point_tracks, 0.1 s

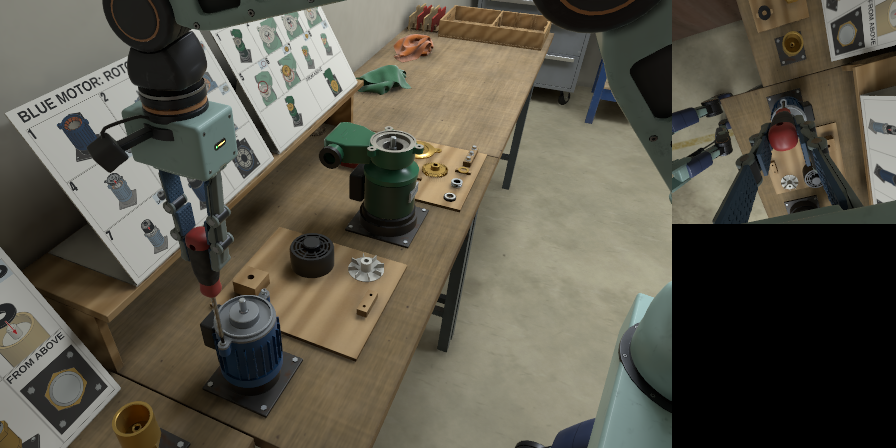R -159 27 635, 0 79 61, -90 -27 34, 31. Camera 719, -1 -79 -61
0: (186.0, 160.0, 0.561)
1: (220.4, 251.8, 0.626)
2: (185.9, 239.9, 0.644)

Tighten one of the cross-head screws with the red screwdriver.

0: (186.6, 163.0, 0.564)
1: (206.9, 252.9, 0.631)
2: (200.0, 243.8, 0.644)
